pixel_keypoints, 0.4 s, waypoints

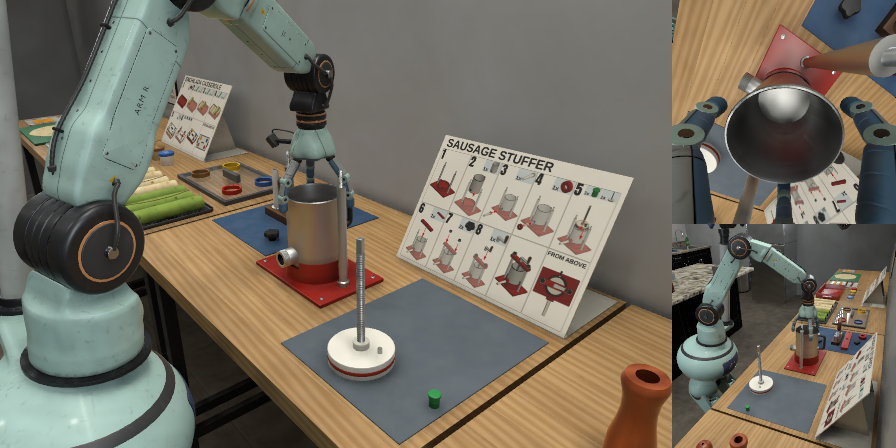R -44 -55 1110, 2 92 40, 78 -26 57, 138, tips 0 -77 147, 66 38 146, -67 39 147. Base. Camera 566, -3 -92 -40

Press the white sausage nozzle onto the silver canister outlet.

R475373500445472498509444501t500499500i500500500m500499500
